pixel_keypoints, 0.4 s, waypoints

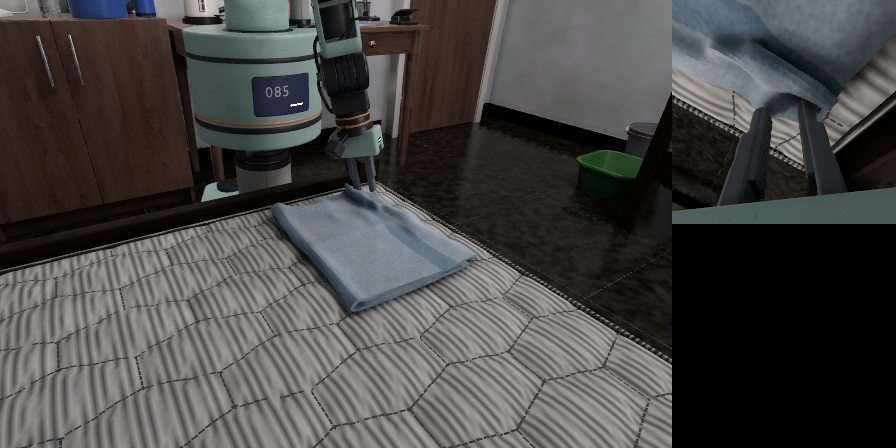R 59 -59 806, 19 89 41, -92 2 39, 20. Camera 914, 2 -87 -50

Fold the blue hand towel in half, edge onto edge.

R518370499534455517519458501
